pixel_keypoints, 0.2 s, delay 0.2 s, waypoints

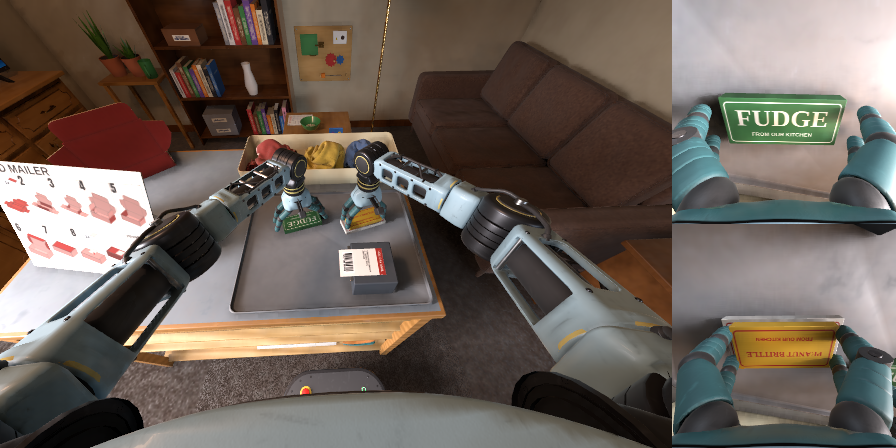R 87 -25 721, 0 60 80, -94 27 -21, 105, tips 19 -60 131, 19 61 131, -19 61 131, -19 -61 132. L -115 -16 735, 0 60 80, -95 26 -19, 112, tips 18 80 122, 19 -80 123, -19 -80 122, -19 80 123. Base. Head -3 53. Camera 1418, 0 -60 -80

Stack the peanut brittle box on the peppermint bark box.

R530446501541480499510494503t500515503i500478504m500483503r500515503 L460453502444499501483484503t500500500i500500500r500500500 B500500500 E505499
